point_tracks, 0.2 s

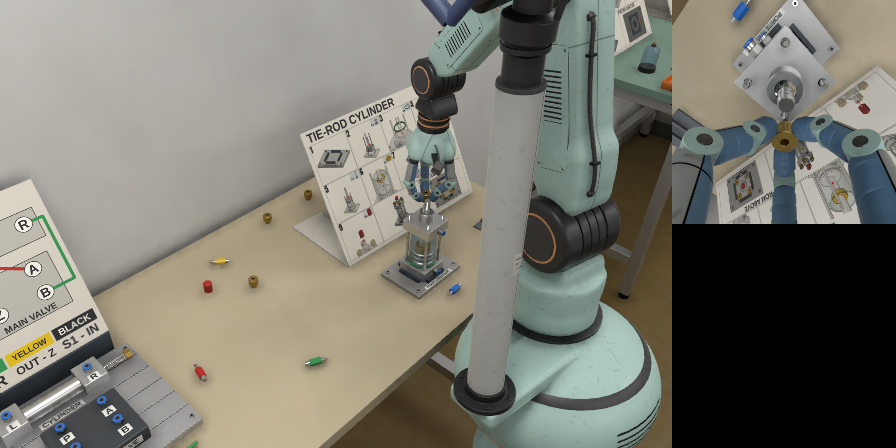R 181 -62 1288, 0 79 61, -87 -29 39, 14, tips 0 -14 146, 12 8 147, -14 9 146. Base. Camera 916, 0 -79 -61
0: (430.6, 139.6, 1.215)
1: (433.4, 194.3, 1.281)
2: (417.4, 189.6, 1.295)
3: (0.000, -0.014, 0.146)
4: (0.012, 0.008, 0.147)
5: (-0.014, 0.009, 0.146)
base: (0.000, 0.000, 0.000)

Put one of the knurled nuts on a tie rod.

0: (430.3, 139.3, 1.215)
1: (429.9, 193.2, 1.284)
2: (420.6, 190.4, 1.292)
3: (-0.001, -0.008, 0.144)
4: (0.003, 0.003, 0.142)
5: (-0.006, 0.005, 0.142)
